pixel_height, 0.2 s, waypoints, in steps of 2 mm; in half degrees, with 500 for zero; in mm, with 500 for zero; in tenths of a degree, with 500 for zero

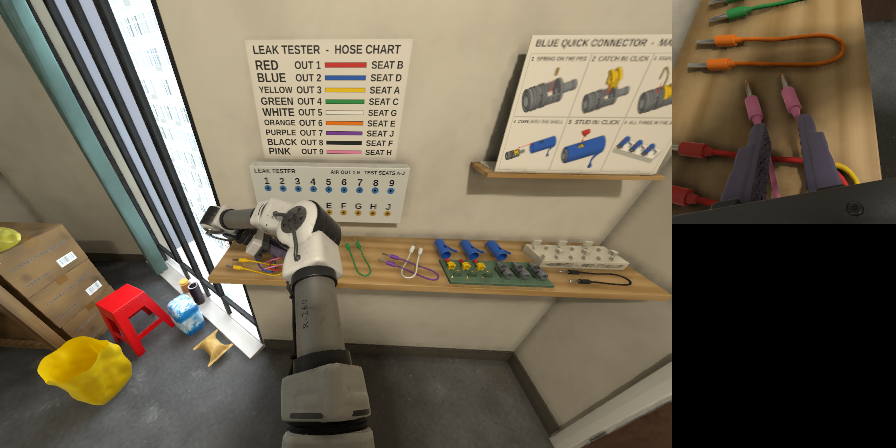R -158 465 556, 77 63 14, 18 -1 -98, 23. Base. Camera 1365, 0 54 84, 100 0 0

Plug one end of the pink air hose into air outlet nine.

R293255445497488517500 B500500500
